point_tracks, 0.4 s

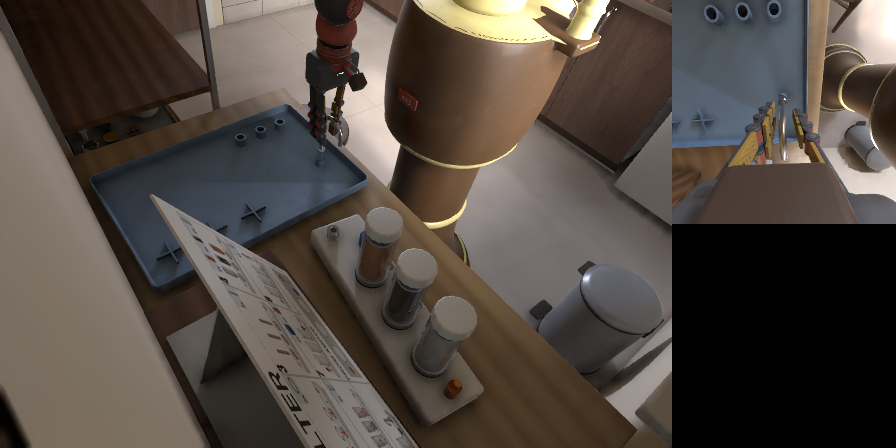R -22 -203 955, -10 62 78, 80 -42 43, 28. Base. Camera 720, 8 -63 -77
0: (329.7, 79.3, 0.862)
1: (315.7, 131.8, 0.945)
2: (333.8, 124.4, 0.966)
base: (0.000, 0.000, 0.000)

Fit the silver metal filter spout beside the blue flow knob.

0: (329.6, 79.7, 0.862)
1: (320.9, 130.0, 0.951)
2: (328.5, 126.9, 0.960)
